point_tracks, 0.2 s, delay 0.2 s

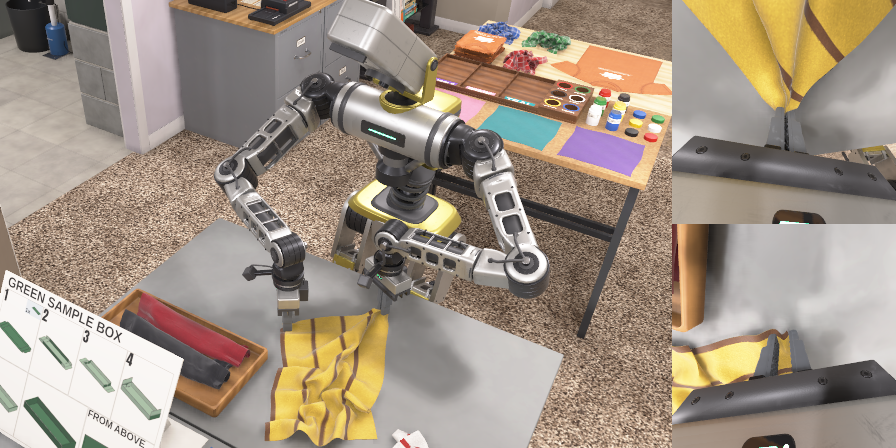R -111 224 1572, -5 80 59, -9 -59 80, 16. L 111 195 1600, -5 81 59, -57 -51 64, 2. Base. Camera 1952, 5 -80 -59
0: (286.8, 281.5, 1.501)
1: (286.6, 326.9, 1.557)
2: (286.1, 315.7, 1.586)
10: (387.4, 267.3, 1.529)
11: (379.8, 304.2, 1.607)
12: (385.7, 309.8, 1.593)
base: (0.000, 0.000, 0.000)

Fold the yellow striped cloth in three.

0: (286.5, 283.4, 1.500)
1: (286.2, 327.1, 1.561)
2: (285.9, 318.4, 1.583)
10: (387.4, 267.4, 1.529)
11: (379.5, 304.2, 1.607)
12: (385.8, 310.1, 1.592)
